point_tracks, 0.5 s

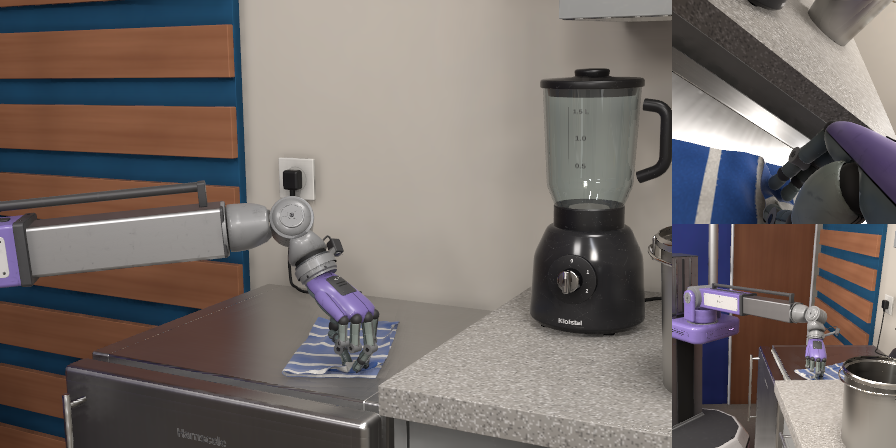R 28 205 1480, 0 98 20, 77 12 -62, 11, tips 15 34 122, 24 60 122, 6 60 123, -9 32 79, -18 32 71. Camera 1332, -2 -98 -18
0: (353.6, 281.7, 1.457)
1: (345.4, 356.7, 1.490)
2: (361.5, 361.0, 1.470)
3: (0.015, 0.034, 0.122)
4: (0.024, 0.060, 0.122)
5: (0.006, 0.060, 0.123)
6: (-0.009, 0.032, 0.079)
7: (-0.018, 0.032, 0.071)

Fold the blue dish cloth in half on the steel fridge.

0: (356.7, 282.2, 1.453)
1: (351.1, 358.0, 1.483)
2: (361.5, 360.9, 1.471)
3: (0.015, 0.042, 0.122)
4: (0.024, 0.056, 0.122)
5: (0.006, 0.050, 0.123)
6: (-0.009, 0.032, 0.078)
